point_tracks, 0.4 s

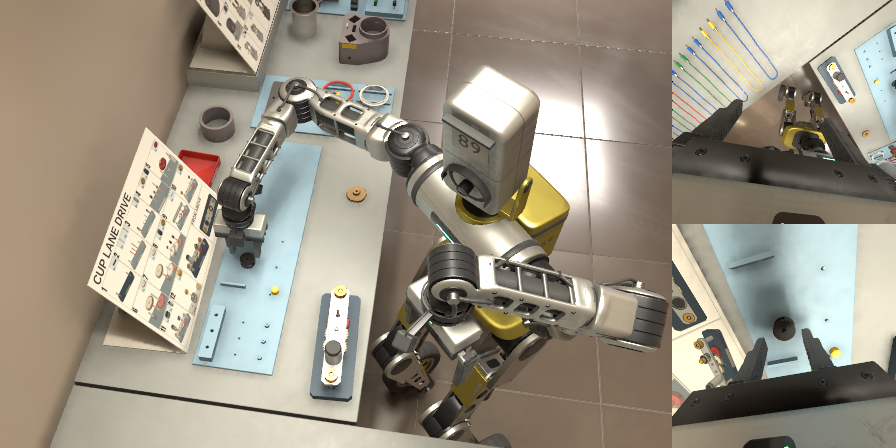R -211 61 1711, 1 59 81, 99 12 -10, 49. L 151 185 1109, 1 59 81, -52 -69 50, 110. Base. Camera 1482, -1 -59 -81
0: (238.5, 218.5, 1.614)
1: (229.9, 247.1, 1.714)
2: (258.8, 250.9, 1.707)
10: (443.7, 305.9, 1.012)
11: (410.1, 313.1, 1.142)
12: (461.1, 379.6, 1.076)
base: (0.000, 0.000, 0.000)

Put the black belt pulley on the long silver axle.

0: (238.9, 220.9, 1.621)
1: (230.3, 249.3, 1.722)
2: (259.1, 253.1, 1.715)
10: (443.8, 306.0, 1.012)
11: (410.2, 313.2, 1.142)
12: (461.2, 379.7, 1.076)
